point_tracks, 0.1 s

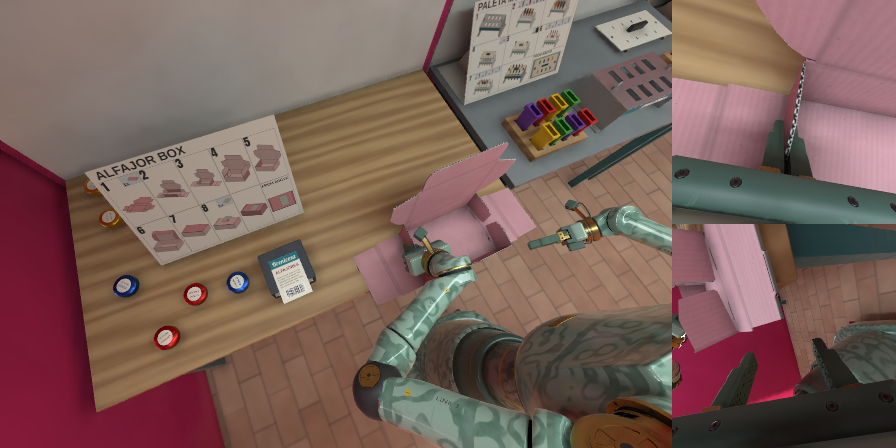R 592 63 902, -83 34 44, 50 13 85, 65. L 207 67 852, -25 -19 95, 92 -36 17, 3. Base. Camera 1636, 3 -36 -93
0: (579.8, 230.7, 0.850)
1: (533.1, 243.0, 0.866)
2: (531.5, 244.9, 0.939)
10: (431.3, 259.3, 0.738)
11: (411.5, 245.1, 0.854)
12: (404.5, 248.1, 0.851)
base: (0.000, 0.000, 0.000)

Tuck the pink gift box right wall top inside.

0: (581.9, 228.9, 0.887)
1: (538.3, 239.6, 0.896)
2: (534.0, 241.5, 0.972)
10: (431.0, 261.0, 0.745)
11: (411.3, 246.0, 0.860)
12: (403.8, 249.2, 0.856)
